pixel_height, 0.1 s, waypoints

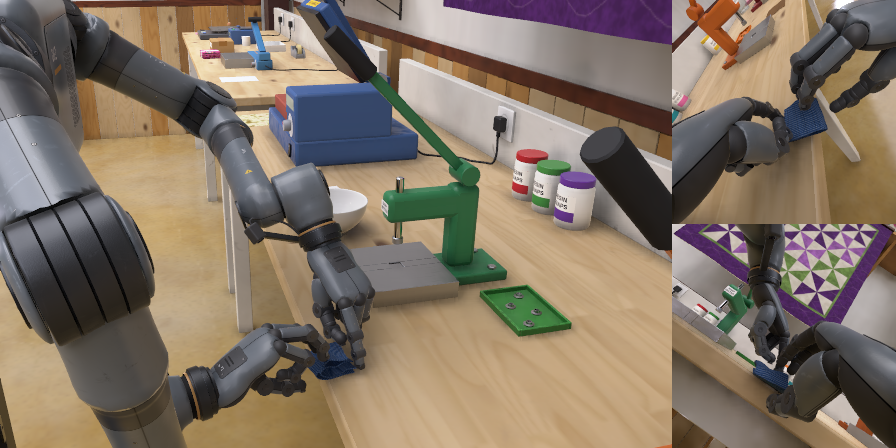R -38 507 729, 76 53 39, 47 -85 25, 37, tips 17 20 123, 26 73 125, 6 73 124, -13 40 66. L 4 512 807, -1 100 1, -64 -2 77, 0, tips 35 -77 94, 30 -110 121, 6 -40 65, -13 -37 60. Camera 524, 0 38 93, 100 0 0

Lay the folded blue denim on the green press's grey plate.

R308366016500501500488t500504500i500492500m500492500r500500500 L336337013t500500501i500500500m500500500r500500500
